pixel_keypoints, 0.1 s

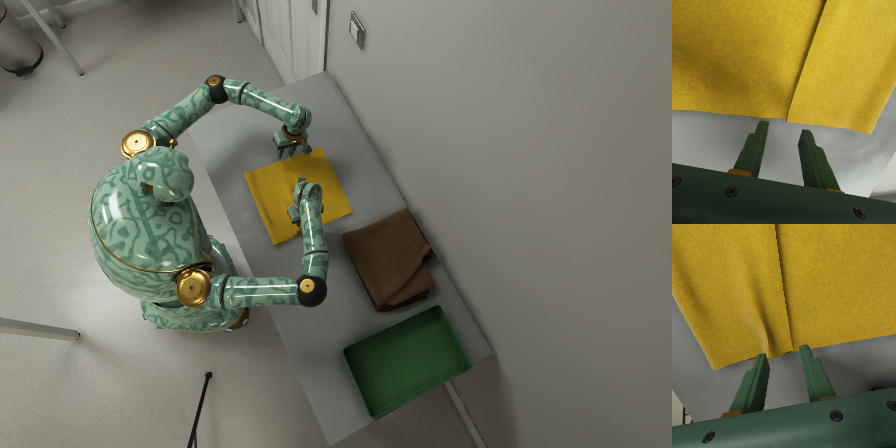R -111 -11 1453, -13 36 92, 90 -35 27, 34. L -186 -259 1541, -30 41 86, -86 29 -43, 34. Base. Camera 2224, 6 -33 -94

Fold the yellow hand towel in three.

R469473500460498500474490500 L455364499442396500455391499 B500500500
